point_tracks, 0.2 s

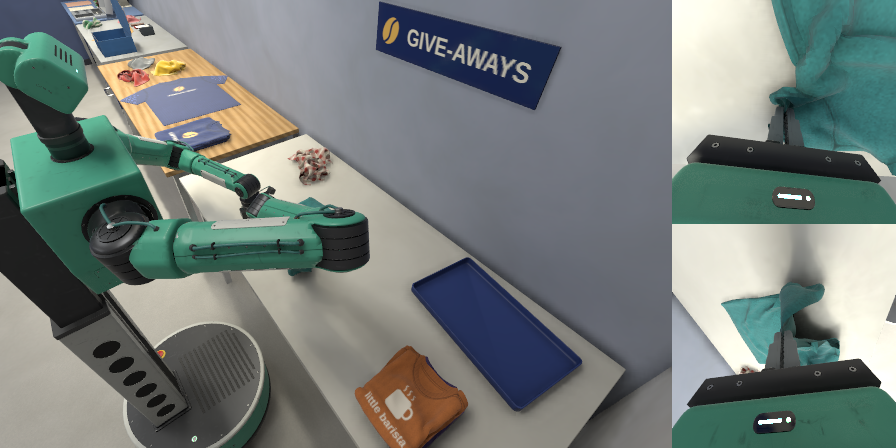R -145 49 1101, 24 42 88, -75 65 -10, 2. L -313 17 1345, 0 72 69, 51 60 -62, 4. Base. Camera 950, 0 -73 -69
0: (275.3, 222.6, 0.996)
1: (292.7, 235.8, 1.102)
2: (287.4, 240.4, 1.100)
10: (250.6, 204.3, 1.262)
11: (257.0, 229.1, 1.338)
12: (254.8, 225.5, 1.353)
base: (0.000, 0.000, 0.000)

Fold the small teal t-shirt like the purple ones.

0: (277.1, 223.6, 0.992)
1: (294.7, 236.8, 1.098)
2: (288.9, 241.8, 1.095)
10: (250.6, 204.5, 1.264)
11: (257.0, 229.3, 1.340)
12: (254.9, 226.0, 1.354)
